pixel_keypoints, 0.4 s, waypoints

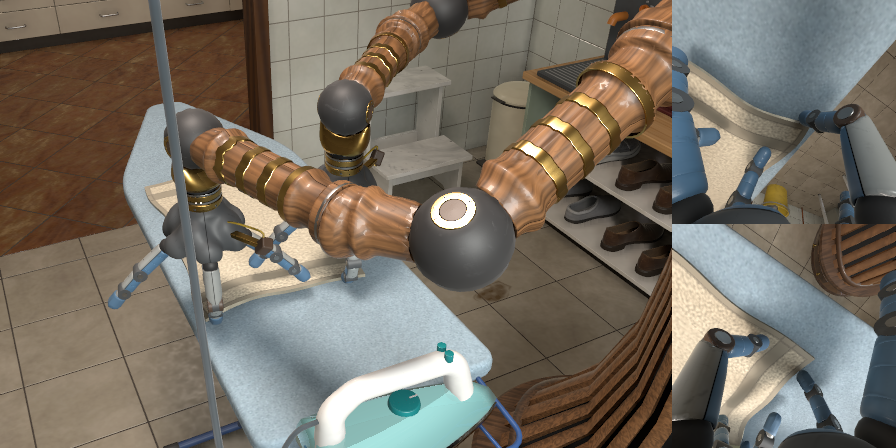R 9 57 1251, -2 81 59, 23 57 -79, 64, tips 0 -42 179, 146 0 157, 0 42 179, -146 0 157. L -194 114 1163, -1 81 58, 23 57 -79, 65, tips 0 42 179, 146 0 157, 0 -42 179, -146 0 157. Camera 1629, 1 -84 -54

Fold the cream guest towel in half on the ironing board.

R507466503499530504511578501t500500500i500500500m500500500 L371521503381640502374585505t500500500i500500500m500500500
